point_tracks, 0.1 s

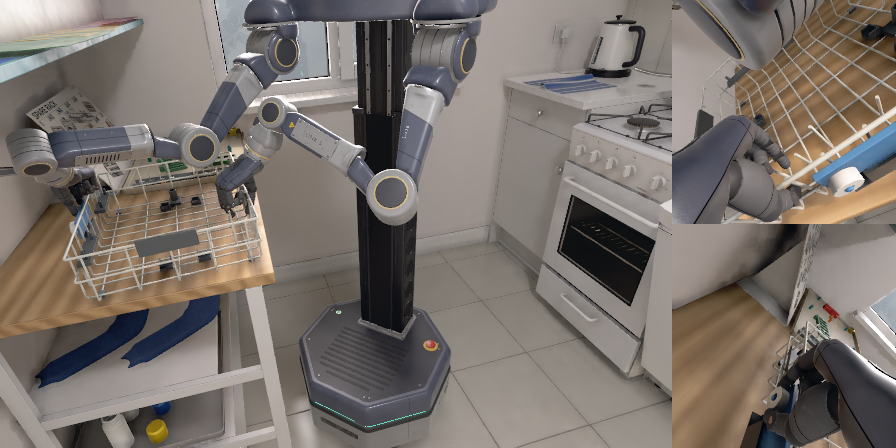R -589 -34 955, 4 76 65, -32 -60 73, 12, tips 18 27 124, 17 64 125, 6 45 62, -10 43 56, -22 42 51. L -221 -31 945, 5 86 50, 95 -20 26, 10, tips 15 -29 124, 15 -64 125, 6 -43 75, -10 -40 66, -21 -39 59. Base. Camera 1328, -6 -86 -50
0: (55.9, 163.9, 0.877)
1: (80.0, 212.2, 0.943)
2: (81.8, 204.2, 0.967)
3: (0.018, 0.027, 0.124)
4: (0.017, 0.064, 0.125)
5: (0.006, 0.045, 0.062)
6: (-0.010, 0.043, 0.056)
7: (-0.022, 0.042, 0.051)
10: (229.3, 160.4, 0.885)
11: (245.2, 208.3, 0.949)
12: (232.0, 210.9, 0.941)
13: (0.015, -0.029, 0.124)
14: (0.015, -0.064, 0.125)
15: (0.006, -0.043, 0.075)
16: (-0.010, -0.040, 0.066)
17: (-0.021, -0.039, 0.059)
base: (0.000, 0.000, 0.000)

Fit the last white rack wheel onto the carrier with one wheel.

0: (56.0, 164.2, 0.877)
1: (81.1, 210.7, 0.948)
2: (82.3, 205.8, 0.963)
3: (0.017, 0.040, 0.121)
4: (0.017, 0.053, 0.122)
7: (-0.021, 0.041, 0.052)
10: (228.6, 159.9, 0.884)
11: (242.8, 208.3, 0.946)
12: (234.0, 210.1, 0.941)
13: (0.016, -0.037, 0.123)
15: (0.006, -0.044, 0.075)
16: (-0.010, -0.041, 0.066)
